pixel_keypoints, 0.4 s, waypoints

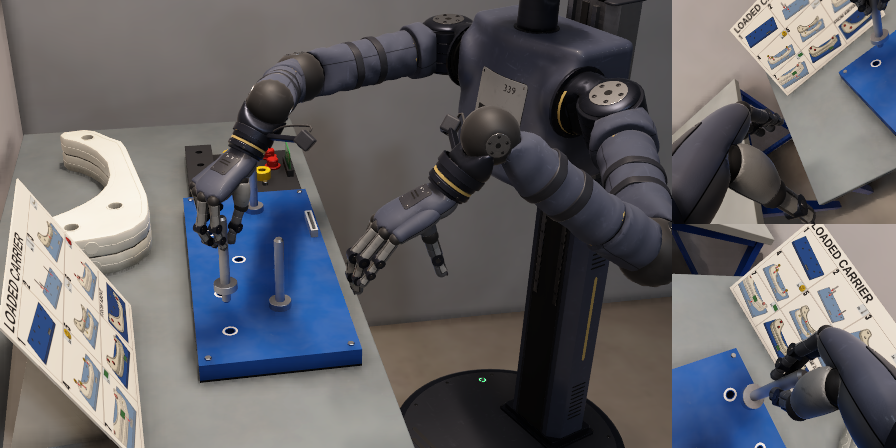R -173 23 1465, -4 90 44, -70 28 -65, 8, tips 15 34 124, 24 55 125, 7 59 125, -10 43 56, -22 42 51. L 82 64 1246, -1 88 47, 98 -8 16, 96, tips 15 12 123, 21 -106 124, 4 -106 125, -13 -107 122, -28 -104 102. Base. Camera 903, 1 -88 -47

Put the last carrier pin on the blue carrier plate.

R390452498394554496384560499t500506498i499498499m499494497r500499501l500500500 L565449501 B500500500
